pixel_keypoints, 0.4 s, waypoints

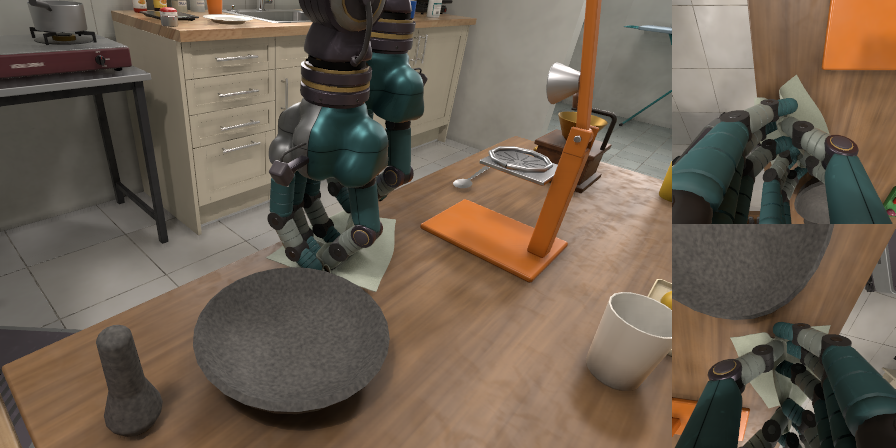R -19 39 647, -7 83 55, -87 -32 38, 0, tips 0 -14 231, 37 -5 228, 0 13 236, -37 -6 228. L 46 -53 726, -8 85 53, 71 42 -57, 0, tips 0 10 229, 37 9 228, 0 -16 237, -37 4 228. Camera 399, 7 -85 -52

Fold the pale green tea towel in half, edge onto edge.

R490424493492534492477527495t500525487i500500500m500479492r500498500 L535347497530453497522446497t500479489i500501500m500522491r500501500
